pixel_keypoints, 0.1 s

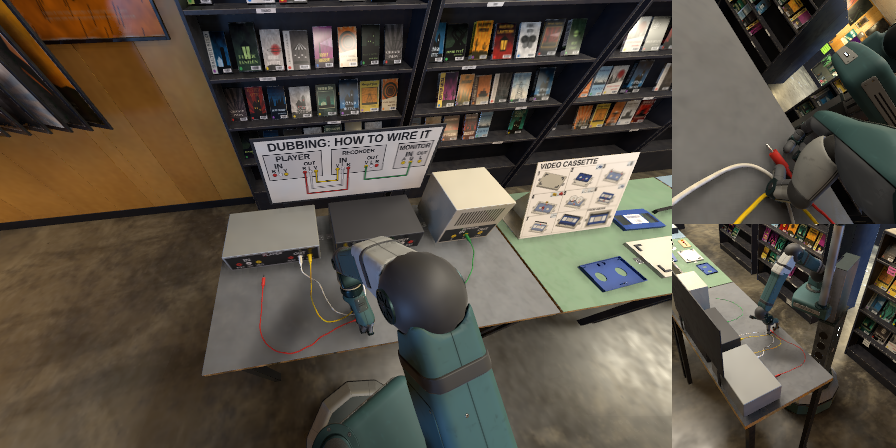R 75 310 713, -8 66 75, 45 69 -56, 11, tips 17 28 107, 17 66 108, 7 44 74. Base. Head 57 51. Camera 750, 0 -62 -78

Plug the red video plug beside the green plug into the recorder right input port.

R529622499i500500500m500500500 B500500500
